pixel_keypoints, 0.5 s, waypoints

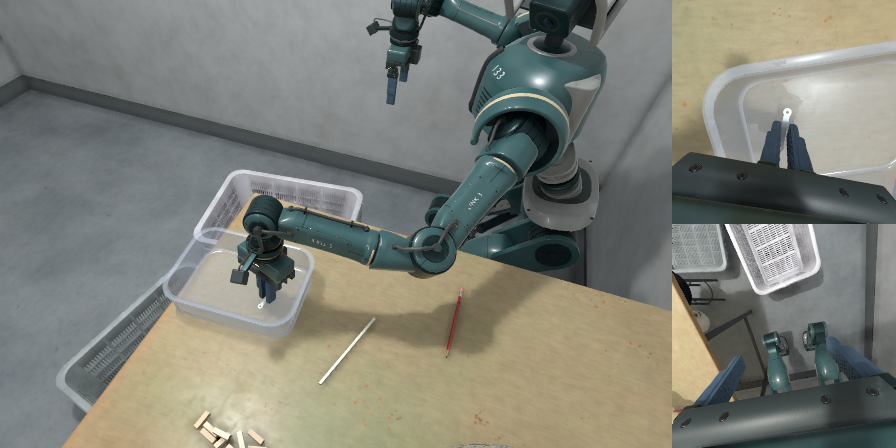R 159 -352 1117, -1 68 73, 36 -68 64, 110. L -142 145 895, -7 76 65, -79 -44 43, 10. Camera 804, 1 -68 -73

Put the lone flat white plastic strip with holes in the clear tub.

R566227500 L430552521425603523439621516
